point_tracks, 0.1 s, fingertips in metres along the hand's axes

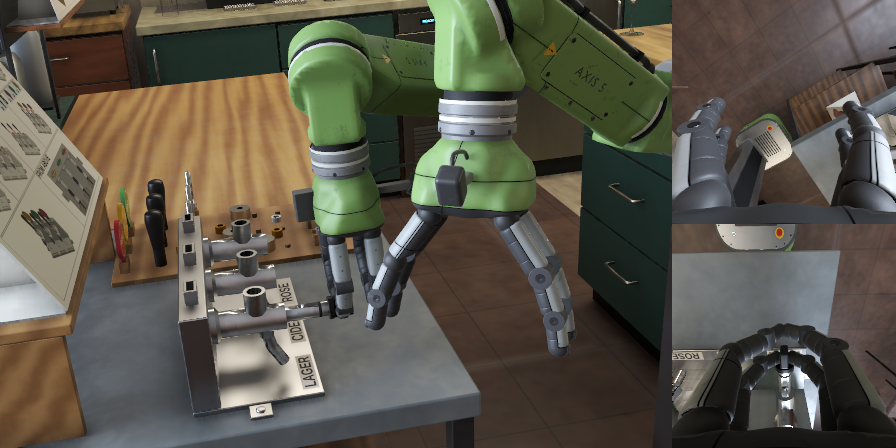R 23 82 891, 12 92 38, 18 35 -92, 0, tips 18 -4 145, 18 5 145, -18 9 146, -18 -10 146. L 108 78 667, 0 98 21, -92 -9 38, 126, tips 18 74 147, 18 -74 147, -18 -74 147, -18 74 147. Base. Camera 501, -7 -92 -38
0: (343.9, 195.7, 0.845)
1: (354.3, 294.6, 0.900)
2: (358.2, 302.7, 0.882)
3 thumb: (0.018, -0.004, 0.145)
4 index: (0.018, 0.005, 0.145)
5 middle: (-0.018, 0.009, 0.146)
6 ring: (-0.018, -0.010, 0.146)
10: (474.1, 172.3, 0.642)
11: (383.6, 307.3, 0.695)
12: (560.3, 330.7, 0.639)
13 thumb: (0.018, 0.074, 0.147)
14 index: (0.018, -0.074, 0.147)
15 middle: (-0.018, -0.074, 0.147)
16 ring: (-0.018, 0.074, 0.147)
base: (0.000, 0.000, 0.000)

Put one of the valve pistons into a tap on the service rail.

0: (328.7, 197.4, 0.843)
1: (340.0, 296.4, 0.898)
2: (343.6, 304.6, 0.880)
3 thumb: (0.018, 0.022, 0.127)
4 index: (0.018, -0.032, 0.117)
5 middle: (-0.018, -0.030, 0.117)
6 ring: (-0.018, 0.030, 0.117)
10: (474.2, 172.4, 0.642)
11: (383.7, 307.3, 0.695)
12: (560.4, 330.8, 0.639)
